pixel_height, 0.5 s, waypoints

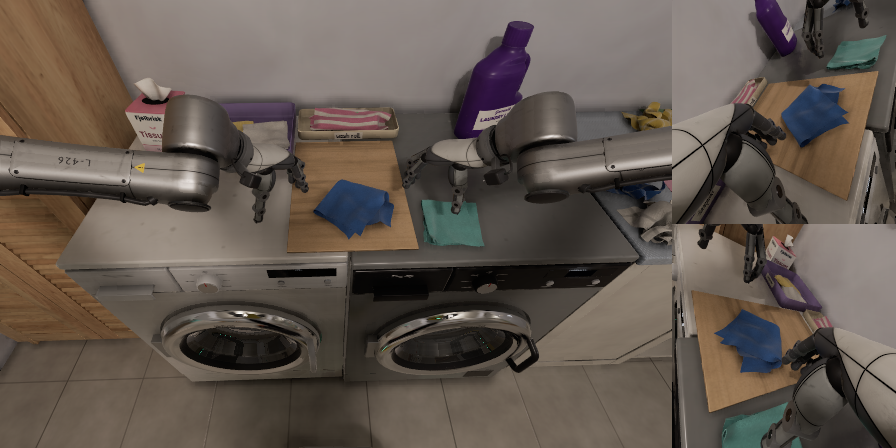R 192 452 470, -3 100 3, -71 -4 71, 92, tips 10 -1 135, 25 107 136, 6 108 135, -11 106 131. L -105 448 449, 0 100 0, -60 0 -80, 99, tips 9 6 134, 24 -108 136, 6 -110 136, -12 -109 131. Base. Head 0 49. Camera 551, 0 75 66, 100 0 0

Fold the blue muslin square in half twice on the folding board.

R408193094507511506470t503513499i500482500m500480500r500485500 L279198102500490500480t502489500i500512499m500512500r500513500 B500500500
